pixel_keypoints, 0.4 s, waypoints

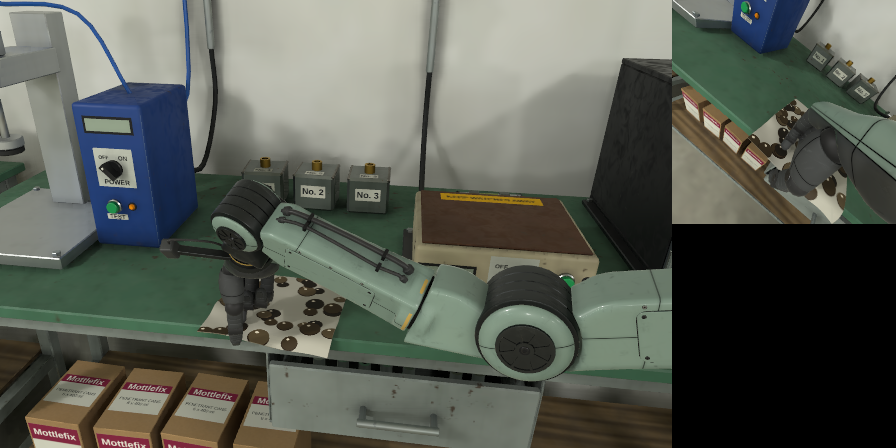R -154 158 838, -10 93 35, -4 -36 93, 24, tips 20 26 148, 19 86 150, 8 52 89, -13 48 80. Camera 1385, 1 -90 -43

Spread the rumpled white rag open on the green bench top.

R405543499400658494404635501t500495501i500504500m500500500r500500500
